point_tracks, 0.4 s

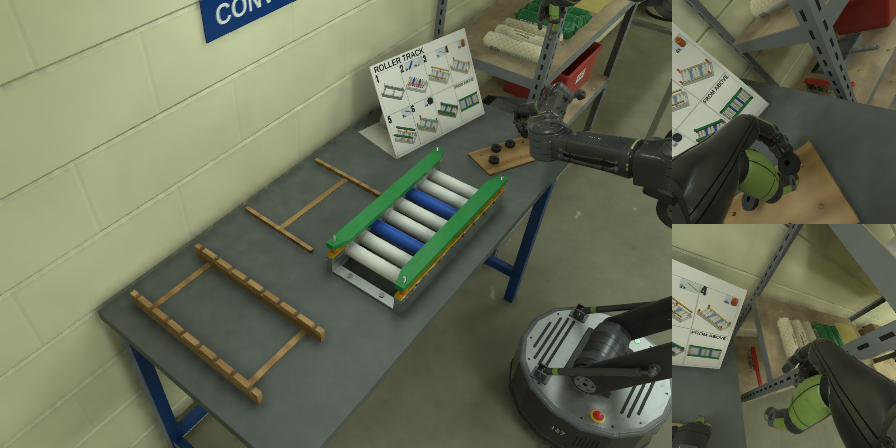R 632 -583 1753, 0 72 70, -19 -68 71, 34, tips 15 13 124, 15 81 126, 6 44 74, -10 40 66, -21 39 60. L 617 -299 1885, -1 72 70, 36 65 -67, 25, tips 15 -26 124, 24 -67 125, 6 -66 125, -9 -40 58, -21 -40 53. Base. Camera 1156, 0 -72 -70
0: (555.2, -10.3, 1.669)
1: (548.8, 33.5, 1.733)
2: (540.8, 25.4, 1.772)
3: (0.015, 0.013, 0.124)
4: (0.015, 0.081, 0.126)
5: (0.006, 0.044, 0.074)
6: (-0.010, 0.040, 0.066)
7: (-0.021, 0.039, 0.060)
10: (534.4, 98.6, 1.802)
11: (529.3, 134.5, 1.870)
12: (521.3, 127.0, 1.901)
13: (0.015, -0.026, 0.124)
14: (0.024, -0.067, 0.125)
15: (0.006, -0.066, 0.125)
16: (-0.009, -0.040, 0.058)
17: (-0.021, -0.040, 0.053)
base: (0.000, 0.000, 0.000)

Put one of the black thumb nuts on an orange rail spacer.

0: (555.2, -10.3, 1.668)
1: (548.7, 33.5, 1.733)
2: (540.7, 25.5, 1.771)
4: (0.015, 0.080, 0.126)
6: (-0.010, 0.040, 0.065)
10: (530.8, 98.9, 1.714)
11: (525.6, 134.9, 1.788)
12: (517.9, 130.3, 1.806)
13: (0.016, -0.043, 0.119)
14: (0.023, -0.059, 0.123)
15: (0.006, -0.058, 0.122)
16: (-0.010, -0.041, 0.057)
17: (-0.021, -0.041, 0.052)
